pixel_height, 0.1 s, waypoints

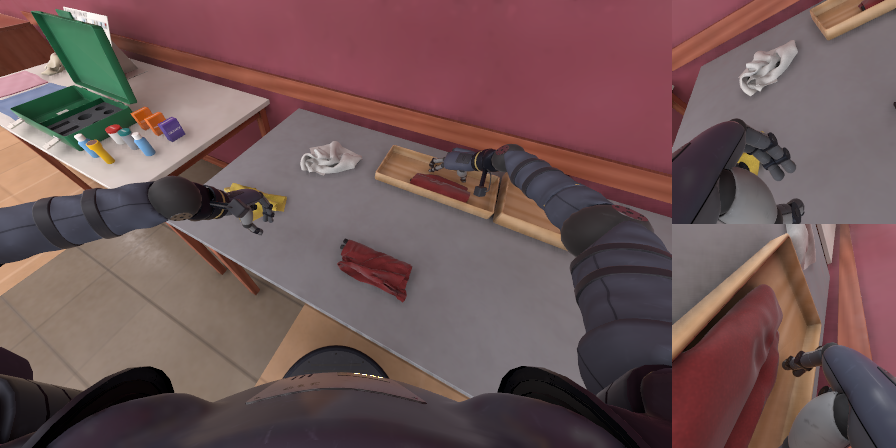R 404 554 620, 21 86 46, -86 -5 50, 96, tips 15 -12 123, 24 105 125, 6 107 126, -10 40 66, -22 39 59. L -186 467 334, 17 98 -6, -31 0 -95, 25, tips 15 -27 124, 23 -67 125, 6 -67 125, -10 -40 66, -21 -39 60. Base. Head 0 54. Camera 584, 0 81 58, 100 0 0

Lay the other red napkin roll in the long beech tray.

R446174028t500500500i500501500m500500500r500500500l501500500 L262223117500501499501t500500500i500500500m501500500r500500500l501500500 B500500501
